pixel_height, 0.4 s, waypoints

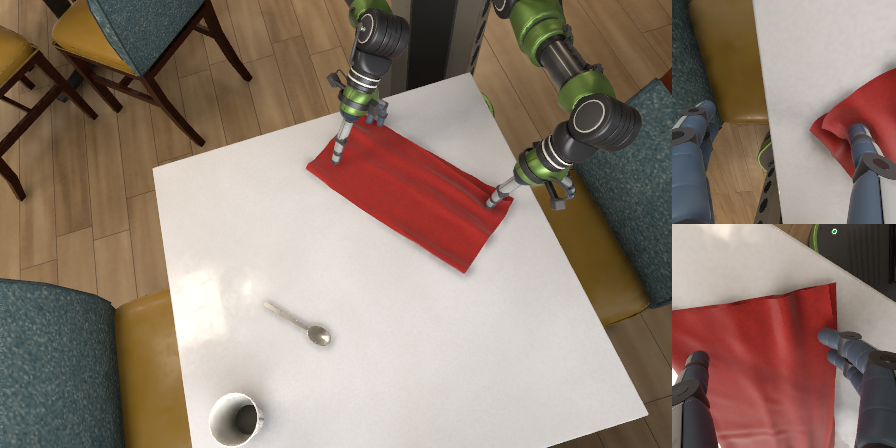R -34 860 574, -1 100 -2, 66 3 75, 113, tips 0 -84 141, 12 41 146, -12 51 146. L 293 856 405, 10 100 1, -99 10 -11, 126, tips 0 75 146, 12 -74 147, -12 -74 147. Camera 879, -9 92 39, 99 10 0

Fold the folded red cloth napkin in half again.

R349120039500500500499t500500500i500500500m500500500 L528195018501500497492t500494501i500499500m500501500
